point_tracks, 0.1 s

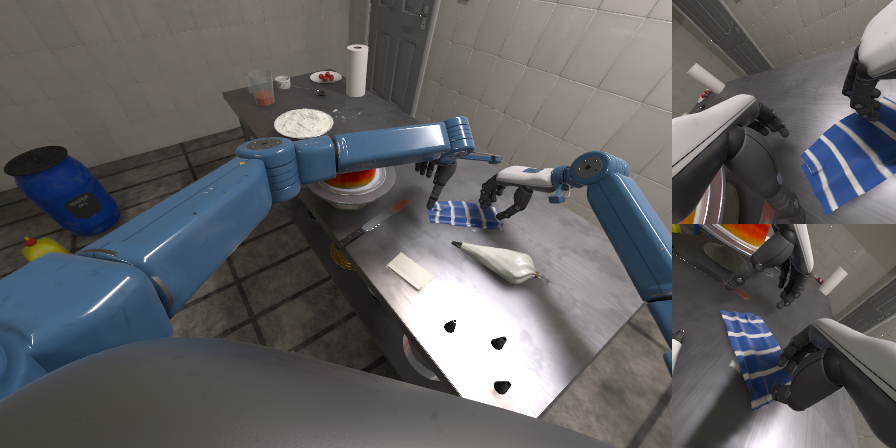R 513 -49 863, -5 62 79, -52 -69 50, 35, tips 21 38 176, 30 94 178, 6 95 178, -17 96 172, -39 99 155. L 329 -124 891, 0 67 75, -23 73 -65, 133, tips 8 28 169, 30 -110 178, 6 -142 178, -18 -143 173, -39 -132 153. Camera 652, 0 -66 -75
0: (514.3, 180.5, 0.769)
1: (499.8, 213.5, 0.849)
2: (485.9, 202.4, 0.877)
3: (0.021, 0.038, 0.176)
4: (0.030, 0.094, 0.178)
5: (0.006, 0.095, 0.178)
6: (-0.017, 0.096, 0.172)
7: (-0.039, 0.099, 0.155)
10: (444.0, 155.4, 0.801)
11: (433.3, 201.3, 0.841)
12: (433.0, 172.3, 0.940)
13: (0.008, 0.028, 0.169)
14: (0.030, -0.110, 0.178)
15: (0.006, -0.142, 0.178)
16: (-0.018, -0.143, 0.173)
17: (-0.039, -0.132, 0.153)

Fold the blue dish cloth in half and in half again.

0: (514.8, 181.1, 0.770)
1: (499.6, 213.9, 0.851)
2: (485.0, 203.2, 0.876)
6: (-0.017, 0.095, 0.172)
10: (444.0, 155.4, 0.801)
11: (433.2, 201.3, 0.841)
12: (433.0, 172.4, 0.940)
13: (0.009, 0.028, 0.169)
17: (-0.039, -0.130, 0.154)
